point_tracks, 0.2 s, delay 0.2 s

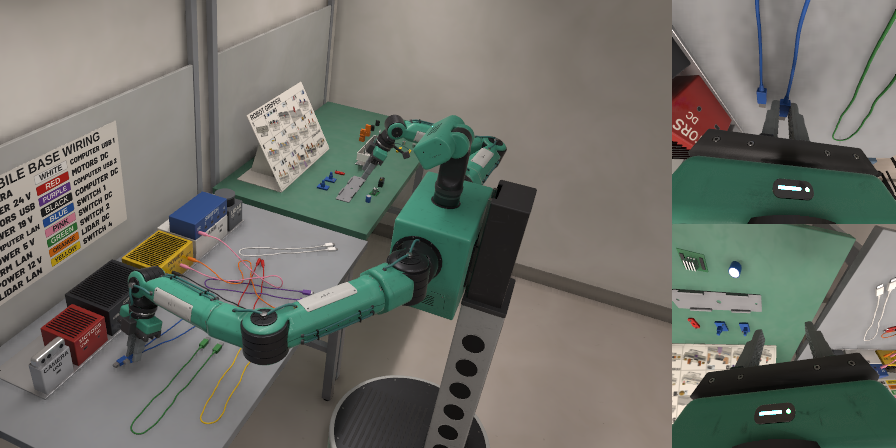R 110 -195 2216, -49 72 49, -7 53 -85, 60. L -517 333 1516, -26 92 30, 79 38 -48, 14. Base. Camera 1178, 9 -84 -53
0: (381.3, 145.6, 2.157)
1: (364.7, 166.0, 2.250)
2: (364.0, 175.7, 2.182)
10: (140.8, 312.4, 1.480)
11: (137.1, 356.6, 1.507)
12: (128.8, 350.1, 1.524)
base: (0.000, 0.000, 0.000)

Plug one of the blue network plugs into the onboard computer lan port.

0: (381.3, 145.6, 2.158)
1: (364.7, 166.0, 2.251)
2: (364.1, 175.7, 2.183)
10: (152.8, 288.9, 1.491)
11: (142.3, 328.9, 1.529)
12: (140.8, 323.9, 1.544)
